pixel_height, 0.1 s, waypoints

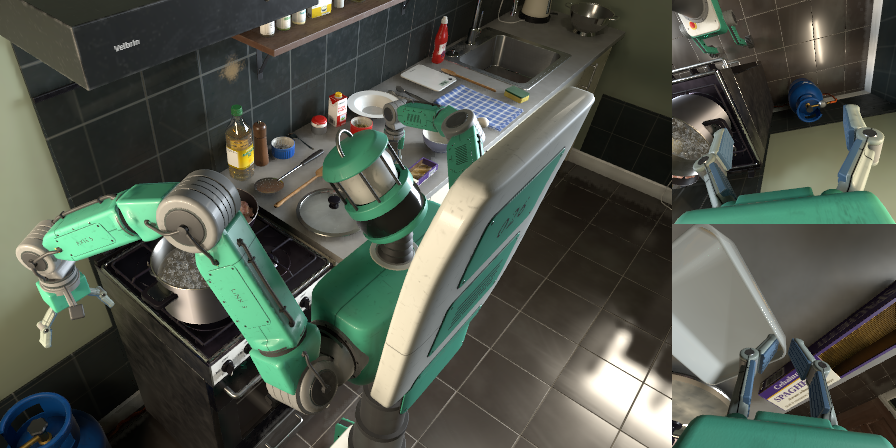R 248 1164 1637, 1 100 0, 100 -1 -9, 15. L -479 920 702, 0 100 0, -65 0 -76, 116. Base. Camera 1215, 3 67 75, 100 -4 0

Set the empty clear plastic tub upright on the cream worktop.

R389164049500500500485 L078323295500500500500 B500500500
